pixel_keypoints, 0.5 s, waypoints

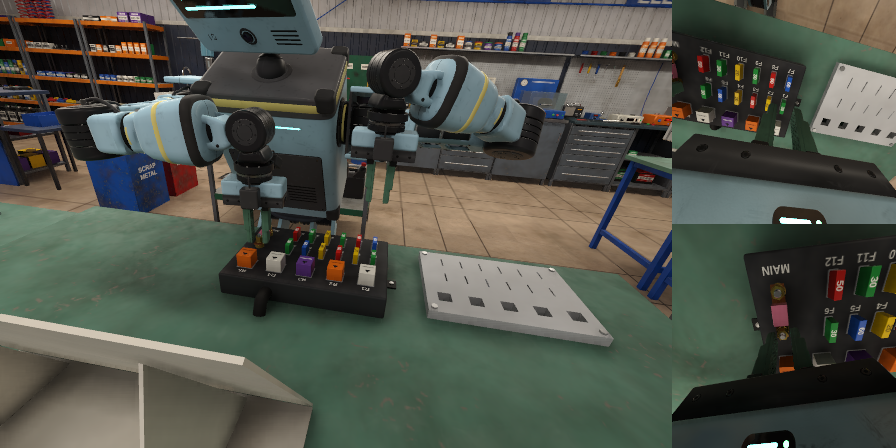R -157 24 607, -6 90 44, 100 7 -1, 19. L 80 -55 573, -5 89 45, 98 12 -13, 21. Base. Camera 371, 6 -90 -44

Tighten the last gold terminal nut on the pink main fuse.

R421431501414518488434514513 L548360500549458501531454499 B500500500
